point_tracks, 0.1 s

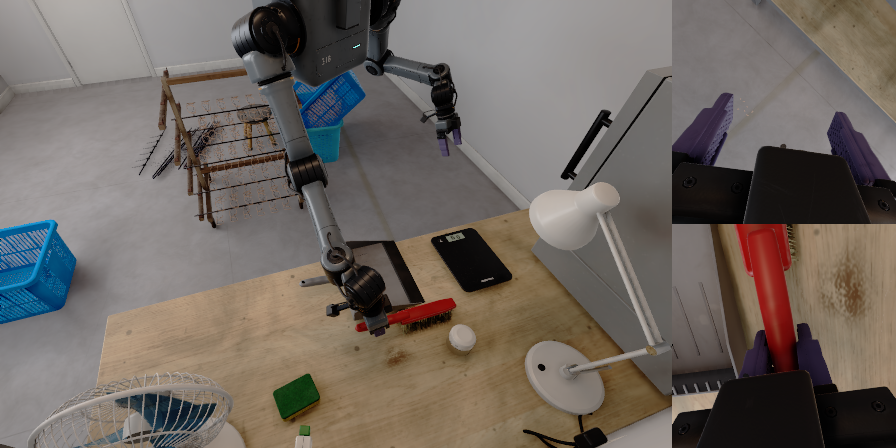R 105 261 850, 22 62 75, 29 70 -66, 26. L 457 -303 1306, 33 82 47, -65 56 -52, 94. Base. Camera 851, 0 -68 -73
0: (369.3, 304.0, 0.760)
1: (372.5, 316.5, 0.865)
2: (379.1, 332.7, 0.835)
10: (445.4, 116.8, 1.250)
11: (443.8, 152.7, 1.277)
12: (457.4, 140.1, 1.336)
base: (0.000, 0.000, 0.000)

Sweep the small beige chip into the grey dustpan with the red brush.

0: (378.9, 301.5, 0.766)
1: (382.8, 318.5, 0.863)
2: (385.9, 325.5, 0.850)
10: (445.4, 116.7, 1.250)
11: (443.7, 152.7, 1.277)
12: (457.3, 140.1, 1.336)
